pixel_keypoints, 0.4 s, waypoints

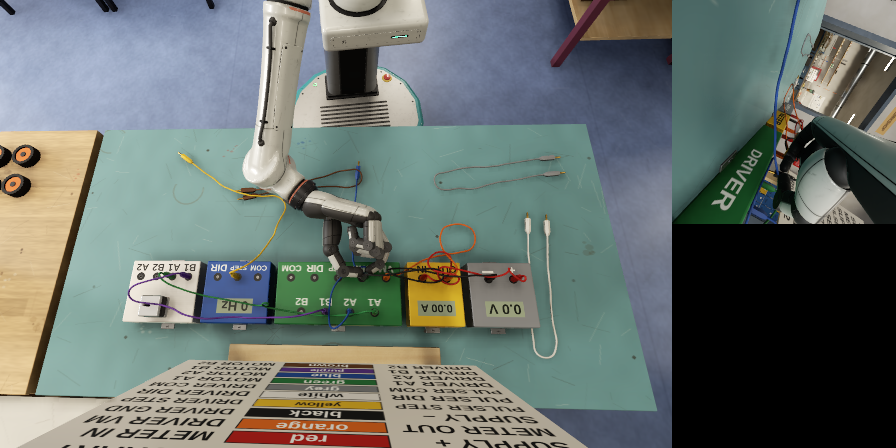R 61 106 693, 25 97 -6, 97 -24 4, 0, tips 22 53 156, 27 78 158, 9 64 89, -14 61 79, -31 60 72. Base. Camera 774, -5 -32 -95

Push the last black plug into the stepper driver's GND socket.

R513491504523579504533576504t503512494i501488493m500500500r500500500l500500500 B500500500
